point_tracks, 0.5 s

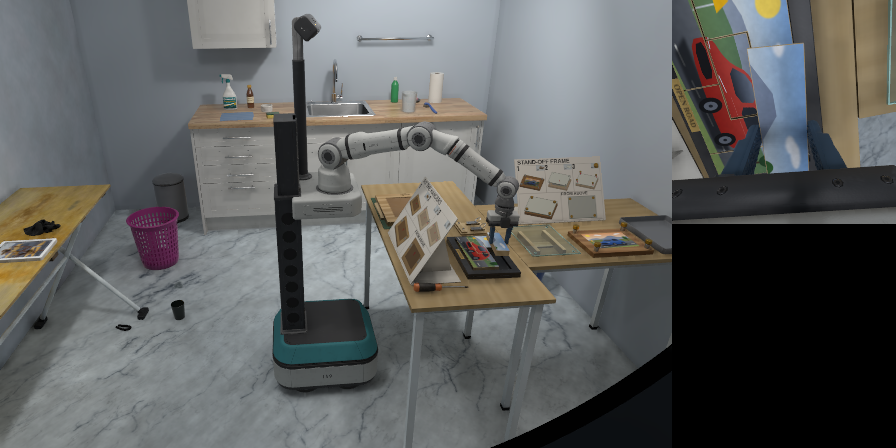R 636 65 1919, 0 90 44, 100 1 -2, 48. Base. Camera 1802, 0 -90 -44
0: (502.6, 211.8, 1.866)
1: (489.1, 239.5, 1.920)
2: (506.7, 239.8, 1.919)
base: (0.000, 0.000, 0.000)

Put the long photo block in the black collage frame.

0: (505.7, 220.2, 1.846)
1: (493.6, 248.5, 1.897)
2: (508.4, 248.0, 1.900)
